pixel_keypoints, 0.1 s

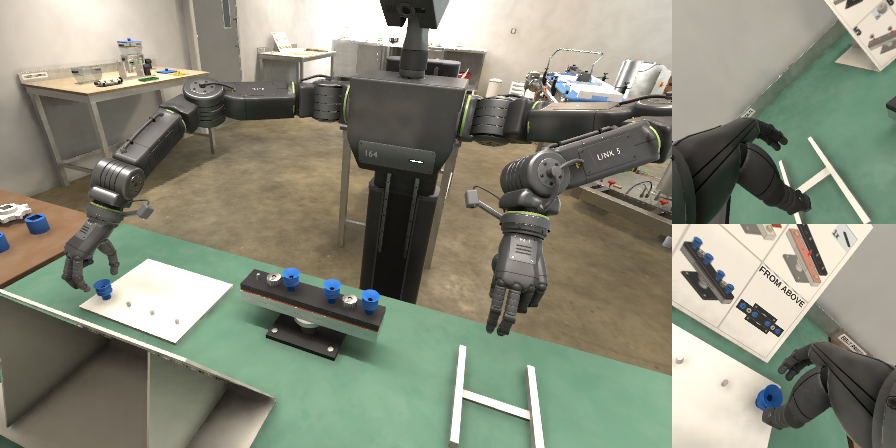R -471 107 718, -4 87 50, -51 41 -75, 45, tips 12 10 105, 20 68 105, 5 68 105, -9 33 55, -18 33 50. L 238 127 539, -5 87 50, 32 -46 83, 66, tips 12 0 105, 20 -78 106, 5 -79 105, -8 -34 55, -18 -33 50. Base. Camera 537, 5 -86 -50

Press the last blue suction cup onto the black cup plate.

R245502499278568497248591503t500500500i500500500r500500499l500500500 L681524500656599497658653504t500500500i500500500m500499500r500500500l500499499
